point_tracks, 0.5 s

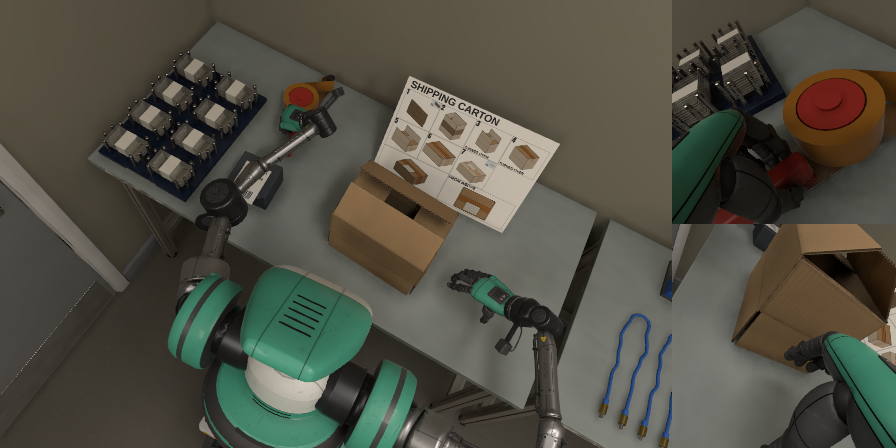R 327 192 1265, -20 29 94, -64 -76 10, 96, tips 15 -12 123, 21 105 125, 4 106 125, -13 106 122, -28 105 102. L -110 -296 1529, 1 18 98, 84 54 -11, 19, tips 15 -28 124, 21 -64 125, 4 -60 125, -12 -57 122, -27 -59 110. Base. Camera 2122, 8 -42 -91
0: (490.0, 292.7, 1.153)
1: (482.5, 318.7, 1.259)
2: (451.2, 282.4, 1.271)
3: (0.015, -0.012, 0.123)
4: (0.021, 0.105, 0.125)
5: (0.004, 0.106, 0.125)
6: (-0.013, 0.106, 0.122)
7: (-0.028, 0.105, 0.102)
10: (294.5, 107.8, 1.411)
11: (303.6, 127.4, 1.527)
12: (292.9, 120.8, 1.531)
13: (0.015, -0.028, 0.124)
14: (0.021, -0.064, 0.125)
15: (0.004, -0.060, 0.125)
16: (-0.012, -0.057, 0.122)
17: (-0.027, -0.059, 0.110)
base: (0.000, 0.000, 0.000)

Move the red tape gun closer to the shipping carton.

0: (490.1, 292.8, 1.153)
1: (482.4, 318.6, 1.259)
2: (451.3, 282.5, 1.271)
4: (0.021, 0.106, 0.125)
5: (0.004, 0.106, 0.126)
6: (-0.013, 0.107, 0.122)
7: (-0.028, 0.104, 0.102)
10: (294.5, 107.8, 1.411)
11: (301.2, 125.9, 1.527)
12: (295.2, 122.2, 1.530)
13: (0.018, -0.060, 0.111)
14: (0.020, -0.045, 0.119)
15: (0.004, -0.051, 0.121)
16: (-0.012, -0.053, 0.120)
17: (-0.027, -0.058, 0.110)
